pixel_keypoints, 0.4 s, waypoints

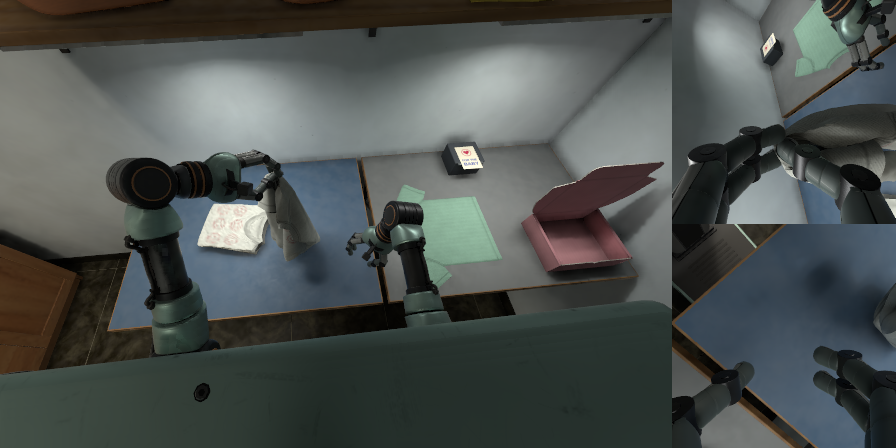R 79 98 797, -32 49 81, -79 -61 6, 50, tips 0 -34 145, 12 33 146, -12 33 146. L -133 -102 556, 60 -18 78, -20 91 37, 0, tips 0 3 142, 12 -7 145, -12 -7 145. Base. Camera 1630, 0 -49 -87

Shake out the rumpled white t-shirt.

R543520500535558499515535500t500500500i500500500m500500500 L383431500436433500437420500t500484491i500515493m500516492 B500500500
